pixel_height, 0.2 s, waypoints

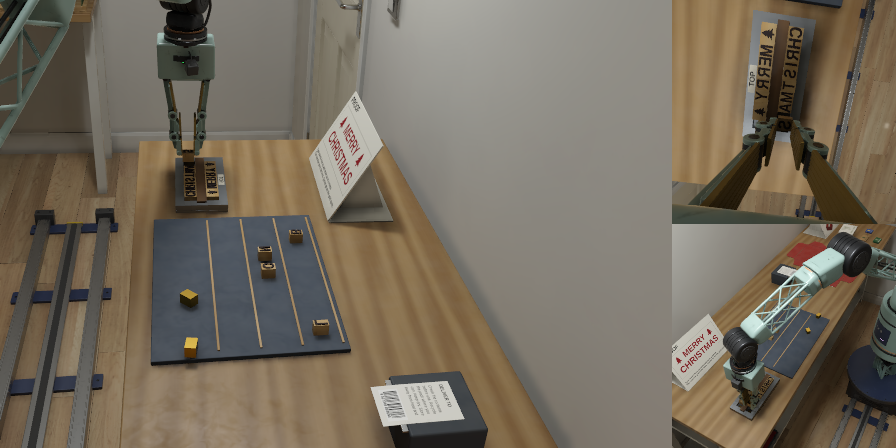R -279 745 1588, 0 100 -1, -98 0 -18, 24. Base. Camera 820, 4 51 86, 100 -7 0

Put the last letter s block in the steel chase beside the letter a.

R187145067501500499490
